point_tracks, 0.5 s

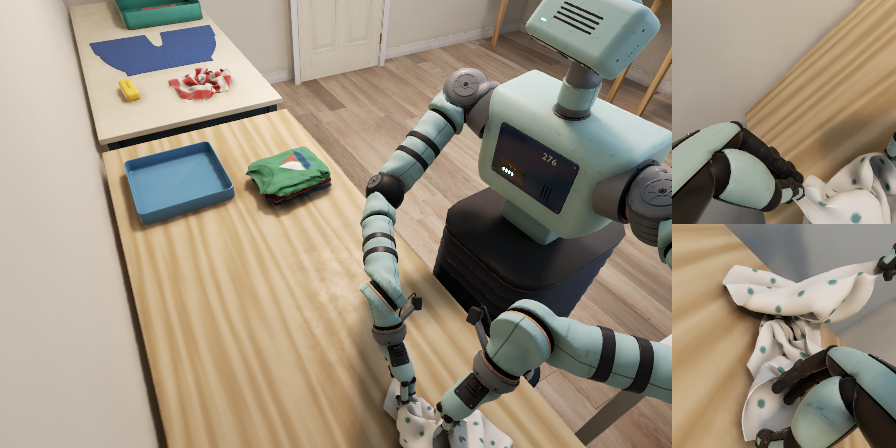R 127 323 849, -1 72 69, 28 67 -69, 34, tips 11 16 103, 20 63 107, 3 63 106. L 183 307 671, 6 68 73, 80 -47 37, 0, tips 14 -35 105, 19 -44 106, 4 -36 103. Base. Camera 851, 1 -72 -69
0: (405.7, 353.0, 0.766)
1: (393.0, 371.1, 0.867)
2: (403.4, 396.1, 0.830)
3: (0.011, 0.016, 0.103)
4: (0.020, 0.063, 0.107)
5: (0.003, 0.063, 0.106)
10: (462.1, 385.4, 0.583)
11: (454.4, 411.5, 0.675)
12: (445.6, 419.5, 0.667)
13: (0.014, -0.035, 0.105)
14: (0.019, -0.044, 0.106)
15: (0.004, -0.036, 0.103)
base: (0.000, 0.000, 0.000)

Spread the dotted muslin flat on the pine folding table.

0: (405.4, 359.3, 0.772)
1: (393.9, 378.9, 0.871)
2: (403.8, 403.5, 0.832)
3: (0.013, 0.017, 0.105)
4: (0.018, 0.063, 0.105)
5: (0.004, 0.063, 0.105)
10: (462.1, 385.6, 0.583)
11: (454.5, 411.5, 0.675)
12: (445.5, 419.7, 0.667)
13: (0.020, -0.075, 0.076)
14: (0.014, -0.013, 0.087)
15: (0.005, -0.027, 0.096)
